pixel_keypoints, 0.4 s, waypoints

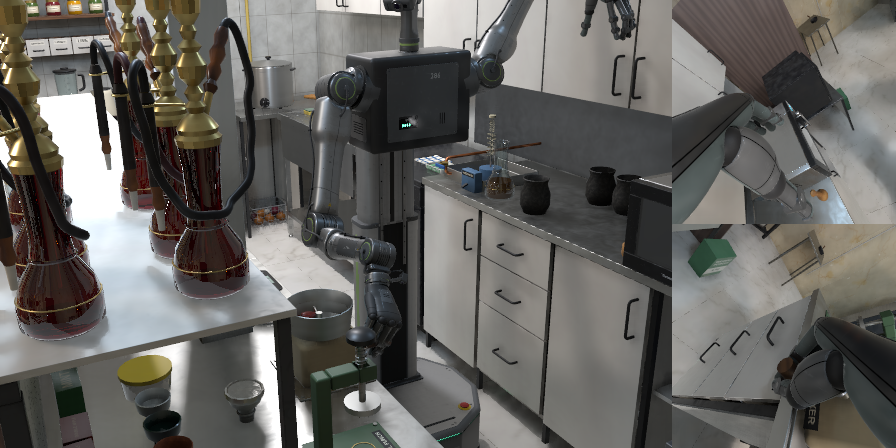R 95 316 1779, -34 93 14, 42 29 -86, 0, tips 20 47 147, 20 58 148, 7 54 73, -12 51 67, -26 50 60. L 762 -549 2058, 3 94 33, -42 -29 86, 114, tips 18 13 147, 25 -124 148, 5 -124 149, -15 -125 145, -33 -123 122. Camera 1775, -3 -94 -33

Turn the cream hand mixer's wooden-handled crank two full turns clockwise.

R557626494538690494542695494t503534484i506468481m500500502r500500500l501499500 L766151500745212500780216500
